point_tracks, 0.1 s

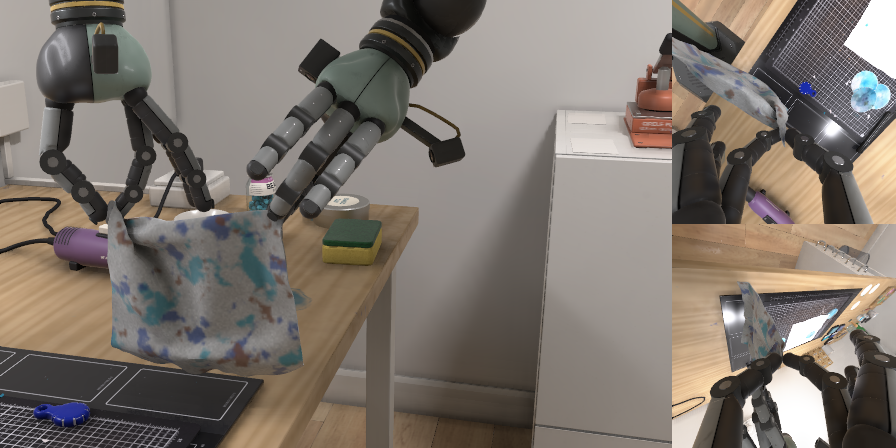R -43 -16 655, -58 79 -21, 12 -17 -98, 0, tips 0 -12 144, 23 80 144, 0 6 145, -23 80 144. L -194 -19 697, 7 99 12, -95 11 -29, 0, tips 0 9 145, 23 -77 145, 0 -5 148, -23 -78 145. Camera 366, -1 -95 -31
0: (366.7, 90.5, 0.681)
1: (280.9, 205.8, 0.665)
2: (282.3, 200.9, 0.646)
3: (0.000, -0.012, 0.144)
4: (0.023, 0.080, 0.144)
5: (0.000, 0.006, 0.145)
6: (-0.023, 0.080, 0.144)
10: (92.0, 57.8, 0.682)
11: (95.2, 201.8, 0.694)
12: (119.4, 199.5, 0.700)
13: (0.000, 0.009, 0.145)
14: (0.023, -0.077, 0.145)
15: (0.000, -0.005, 0.148)
16: (-0.023, -0.078, 0.145)

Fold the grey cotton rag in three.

0: (364.1, 93.9, 0.678)
1: (277.3, 209.0, 0.660)
2: (278.9, 203.7, 0.640)
3: (0.000, -0.008, 0.143)
5: (0.000, 0.001, 0.143)
10: (88.2, 61.5, 0.676)
11: (91.1, 206.8, 0.687)
12: (115.6, 204.4, 0.693)
13: (0.000, -0.015, 0.132)
15: (0.000, 0.031, 0.123)
